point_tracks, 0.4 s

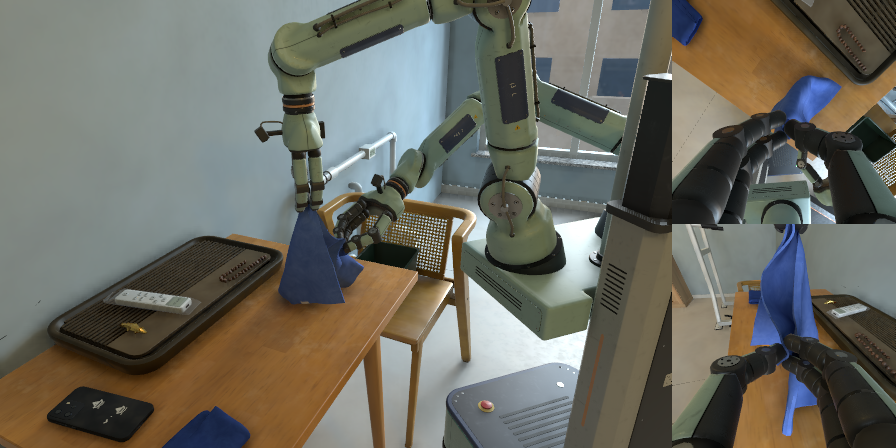R 26 43 1116, -62 66 -42, -72 -26 65, 0, tips 0 -9 178, 15 8 179, -15 8 179. L -60 -48 984, 5 91 41, -27 -38 88, 0, tips 0 12 177, 15 -6 179, -15 -6 179. Camera 1384, -4 -91 -41
0: (377.4, 208.0, 1.167)
1: (349.6, 243.2, 1.110)
2: (343.2, 240.7, 1.123)
3: (0.000, -0.009, 0.178)
4: (0.015, 0.008, 0.179)
5: (-0.015, 0.008, 0.179)
10: (300.6, 140.2, 0.935)
11: (304.1, 197.1, 0.993)
12: (306.3, 200.6, 0.975)
13: (0.000, 0.012, 0.177)
14: (0.015, -0.006, 0.179)
15: (-0.015, -0.006, 0.179)

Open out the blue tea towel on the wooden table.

0: (368.0, 200.7, 1.141)
1: (338.9, 236.3, 1.084)
2: (332.4, 233.8, 1.097)
3: (0.000, 0.004, 0.172)
4: (0.015, -0.003, 0.174)
5: (-0.015, -0.003, 0.174)
10: (281.2, 146.6, 0.898)
11: (285.7, 205.5, 0.956)
12: (287.6, 209.2, 0.938)
13: (0.000, 0.003, 0.174)
14: (0.015, 0.000, 0.176)
15: (-0.015, 0.002, 0.176)
